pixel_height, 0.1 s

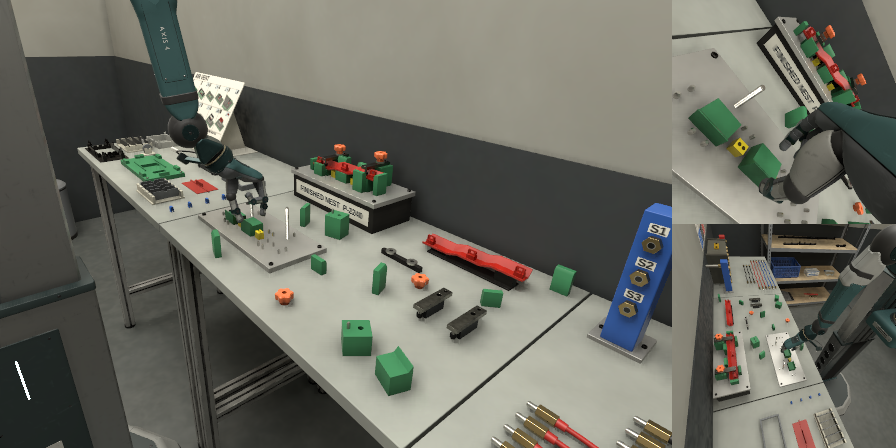R -184 398 915, 14 98 -15, 76 -1 65, 28, tips 15 17 124, 15 76 126, 6 43 74. Base. Camera 445, 1 42 91, 100 -3 0

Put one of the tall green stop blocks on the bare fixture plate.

R250202073500500500501t500500500m500500500 B500500500
